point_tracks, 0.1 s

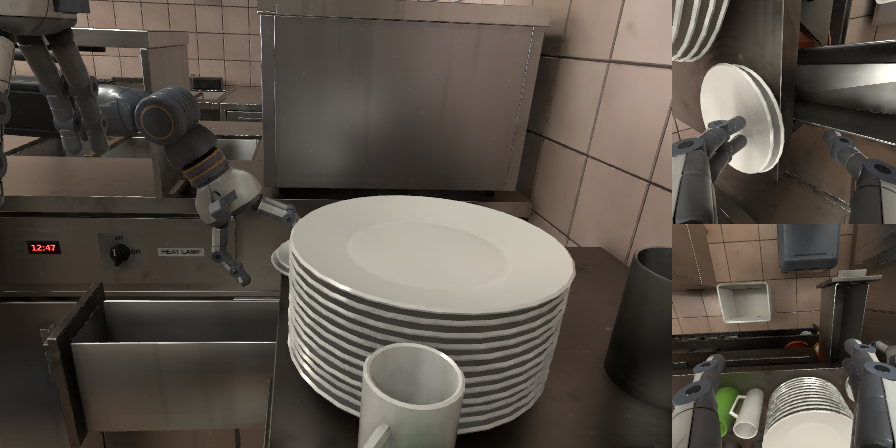R -220 -50 361, -4 93 37, -7 -37 93, 126, tips 0 -75 146, 12 74 147, -12 74 147. L -94 52 706, 51 79 35, -86 49 14, 85, tips 0 53 146, 12 -49 147, -12 -49 147. Camera 1244, 4 -93 -37
0: (9.9, -21.3, 0.317)
1: (-15.3, 185.3, 0.293)
2: (84.0, 136.7, 0.429)
3: (0.000, -0.075, 0.146)
4: (0.012, 0.074, 0.147)
5: (-0.012, 0.074, 0.147)
10: (223.7, 192.1, 0.665)
11: (241.6, 275.1, 0.713)
12: (301.7, 241.0, 0.699)
13: (0.000, 0.053, 0.146)
14: (0.012, -0.049, 0.147)
15: (-0.012, -0.049, 0.147)

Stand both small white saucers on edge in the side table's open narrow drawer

0: (10.0, -20.8, 0.317)
1: (-14.9, 185.7, 0.294)
2: (84.3, 137.0, 0.429)
10: (223.1, 198.6, 0.668)
11: (240.7, 281.0, 0.717)
12: (301.1, 246.8, 0.702)
14: (0.012, -0.050, 0.147)
15: (-0.012, -0.050, 0.147)
